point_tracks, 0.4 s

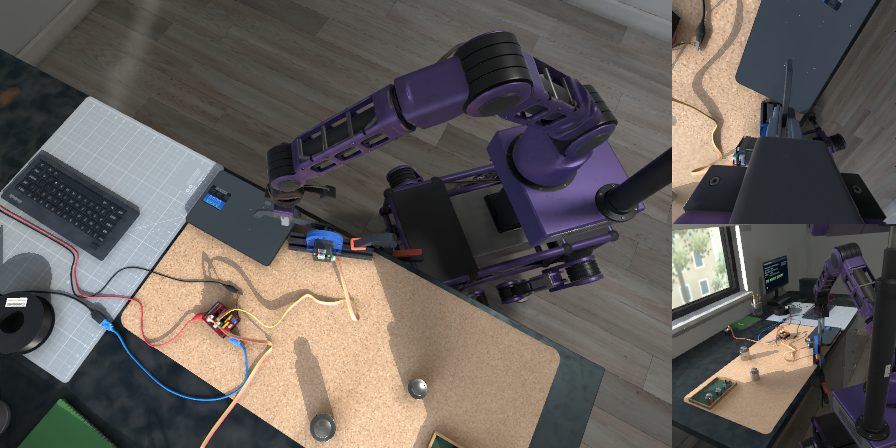R -111 -13 999, -11 34 93, 13 -92 36, 5. Camera 1020, 0 -36 -93
0: (285.5, 195.4, 0.887)
1: (284.2, 222.3, 0.994)
2: (286.1, 211.8, 1.003)

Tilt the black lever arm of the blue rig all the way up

0: (307.2, 192.4, 0.869)
1: (289.3, 215.9, 0.972)
2: (290.9, 207.4, 0.979)
